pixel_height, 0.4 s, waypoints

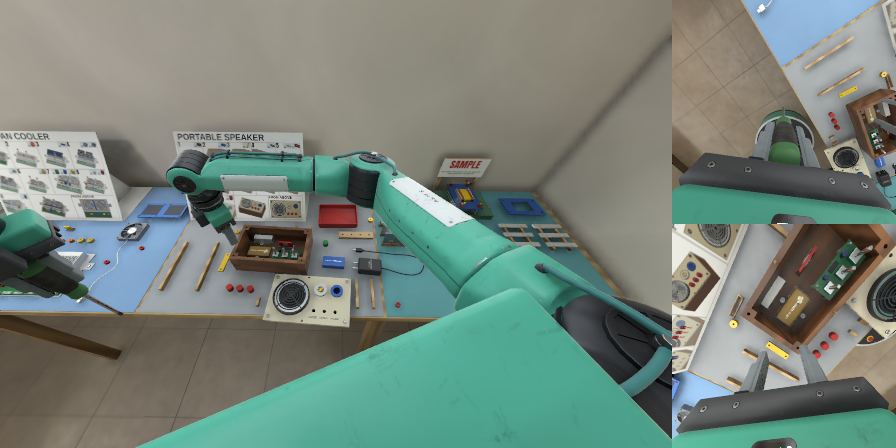R -296 487 387, 0 100 1, 67 0 -74, 46. L -455 342 172, -3 100 2, 68 1 73, 29. Base. Head -20 49. Camera 614, 0 75 66, 100 0 0

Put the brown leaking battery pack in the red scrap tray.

R241231127500561500500 L058281272500500500471 B500499500 E500500
